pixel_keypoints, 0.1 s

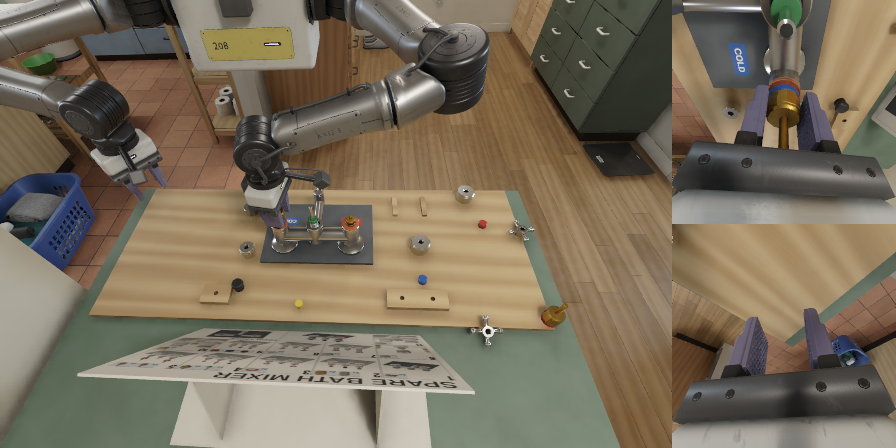R -388 -81 684, 5 62 78, -68 60 -43, 40. L -120 -21 677, 5 62 79, -21 77 -60, 32. Base. Camera 1485, -5 -62 -78

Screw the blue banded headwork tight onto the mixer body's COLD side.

R279368499 L428419500437497503444472498
